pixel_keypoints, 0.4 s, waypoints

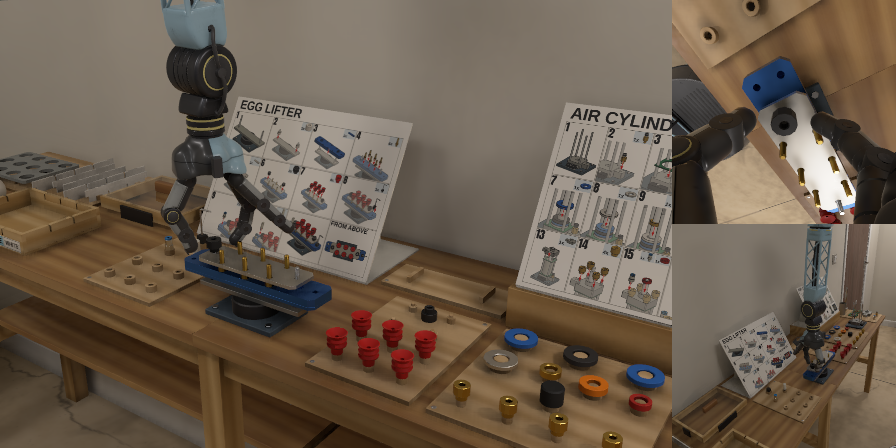R -204 21 1280, 1 93 36, 92 -15 37, 53, tips 0 -39 176, 30 121 160, 0 37 178, -30 122 159. Base. Camera 1381, -1 -93 -36

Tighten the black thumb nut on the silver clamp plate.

R373414500360521502394513498t500508500i500505495m500492500r500503497 B500500500
